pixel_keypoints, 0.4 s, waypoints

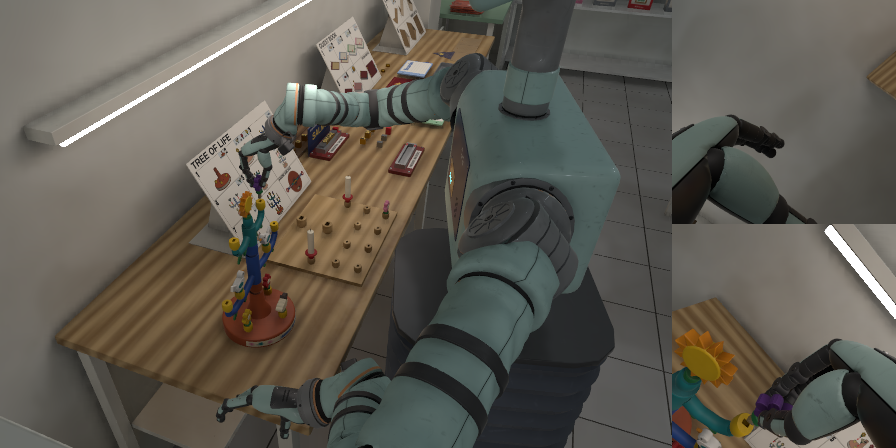R -164 -89 1090, -1 81 58, -95 -19 24, 7, tips 14 28 105, 19 47 107, 4 49 105. L -123 302 798, -42 70 58, 90 40 17, 81, tips 13 10 103, 18 -89 104, 3 -90 105. Base. Camera 925, 0 -80 -60

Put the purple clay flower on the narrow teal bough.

R417363507426441507417439505t503515495i497488495m500497499 L447732500449810500388777500 B500500500
